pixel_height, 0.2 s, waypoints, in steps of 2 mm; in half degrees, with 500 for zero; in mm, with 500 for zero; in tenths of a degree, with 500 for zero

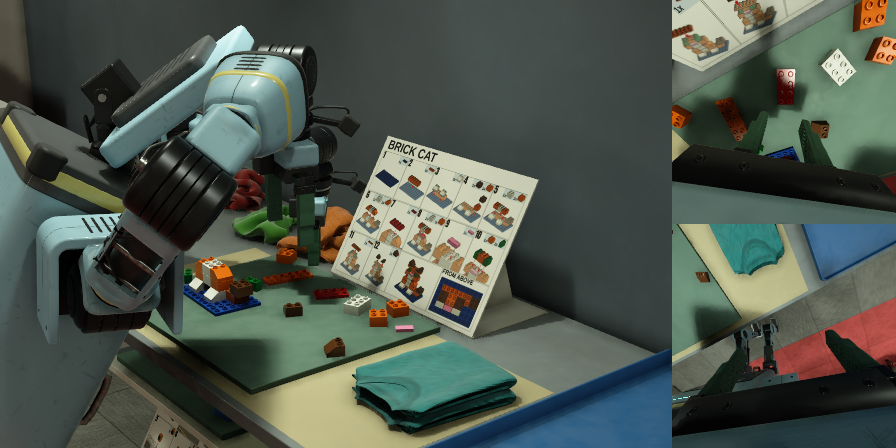R -69 473 1436, 0 100 0, 38 0 -92, 110. L -51 715 1987, -1 100 -1, -4 -1 -100, 44. Base. Camera 1613, 0 31 95, 100 1 0

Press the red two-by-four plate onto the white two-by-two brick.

R289223570 L328265437500481499500 B500500500
